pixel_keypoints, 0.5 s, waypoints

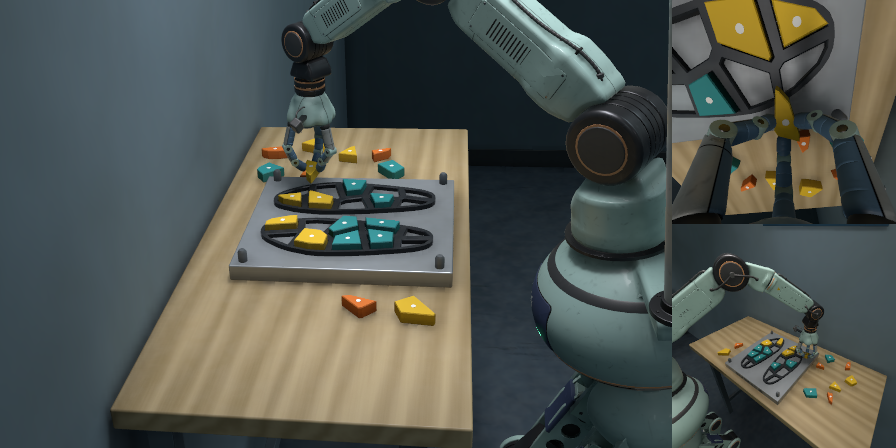R -45 -121 1733, 3 88 47, -70 -32 64, 21, tips 0 -18 145, 18 10 145, -15 8 145. Base. Camera 784, -4 -88 -47

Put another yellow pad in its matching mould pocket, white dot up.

R464335478467426480467417478t500526484i465478472m533484475 B500500500
